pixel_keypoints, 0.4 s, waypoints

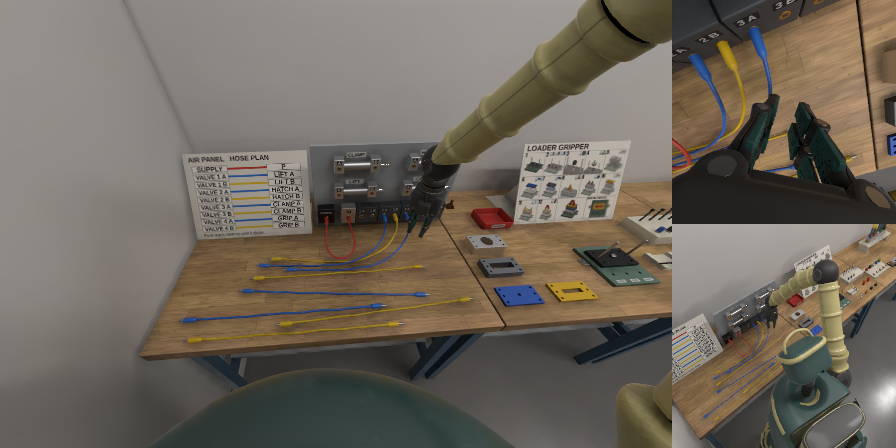R 262 8 714, 3 69 73, 84 37 -39, 24. Head 6 43. Camera 610, 0 -73 -68

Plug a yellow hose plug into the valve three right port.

R589476474576513481586526466 E499500
